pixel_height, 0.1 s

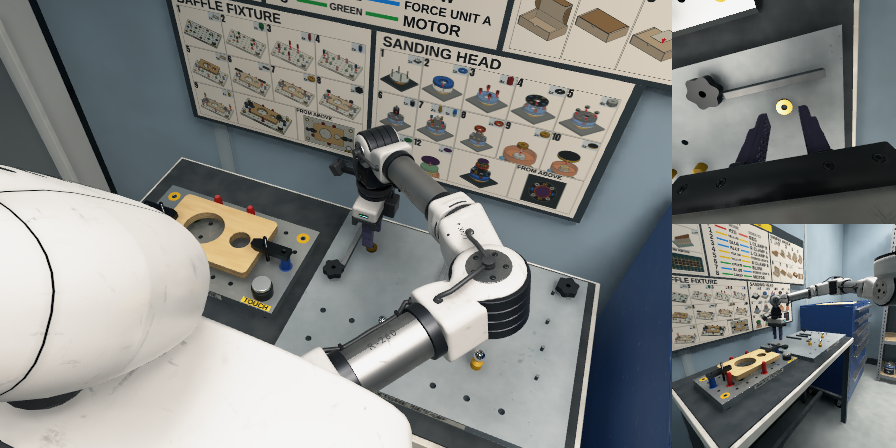R 69 818 720, 0 100 0, 39 0 92, 36. Base. Camera 887, 0 74 67, 100 0 0

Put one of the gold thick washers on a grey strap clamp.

R372237055
